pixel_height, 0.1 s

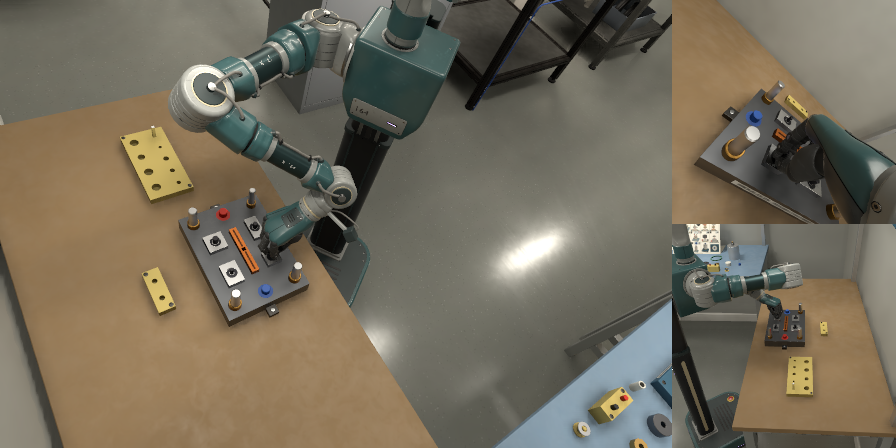R 57 916 525, -16 99 -1, -84 -14 -53, 0, tips 14 41 124, 23 50 126, 6 52 125, -10 41 63, -21 39 57. Base. Camera 980, 18 81 55, 98 -21 0

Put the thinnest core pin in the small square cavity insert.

R273251063500500500501t501501500i500499500m500500500r500500500l500500501 B500500500
